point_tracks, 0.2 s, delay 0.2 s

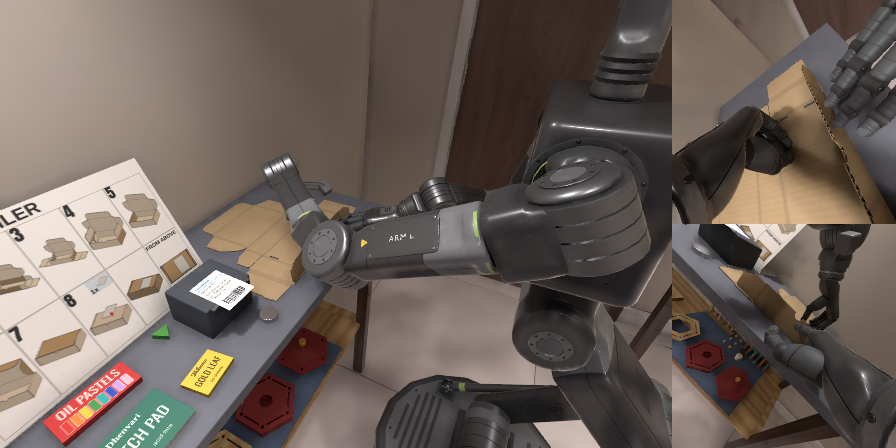R 80 62 933, -28 78 56, -94 -33 -1, 52, tips 68 79 83, 26 141 100, 5 152 104, -18 145 97, -40 121 87. L -95 7 984, -8 86 51, -28 47 -84, 5, tips 15 -36 124, 21 -56 125, 4 -57 125, -12 -58 122, -28 -60 110. Base. Camera 1364, 1 -84 -55
0: (382.2, 209.9, 0.866)
1: (379.1, 251.5, 0.934)
2: (352.7, 242.3, 0.933)
3: (0.068, 0.079, 0.083)
4: (0.026, 0.141, 0.100)
5: (0.005, 0.152, 0.104)
6: (-0.018, 0.145, 0.097)
7: (-0.040, 0.121, 0.087)
10: (301.7, 185.5, 0.923)
11: (298.6, 227.9, 0.973)
12: (302.0, 223.5, 0.994)
13: (0.015, -0.036, 0.124)
14: (0.021, -0.056, 0.125)
15: (0.004, -0.057, 0.125)
16: (-0.012, -0.058, 0.122)
17: (-0.028, -0.060, 0.110)
base: (0.000, 0.000, 0.000)

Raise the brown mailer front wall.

0: (369.3, 204.5, 0.871)
1: (373.4, 246.6, 0.937)
2: (345.8, 240.1, 0.941)
3: (0.067, 0.079, 0.083)
5: (0.004, 0.154, 0.102)
7: (-0.040, 0.122, 0.086)
10: (301.6, 187.5, 0.925)
11: (298.2, 230.0, 0.973)
12: (302.0, 225.1, 0.997)
14: (0.021, -0.062, 0.127)
15: (0.004, -0.057, 0.124)
17: (-0.028, -0.061, 0.110)
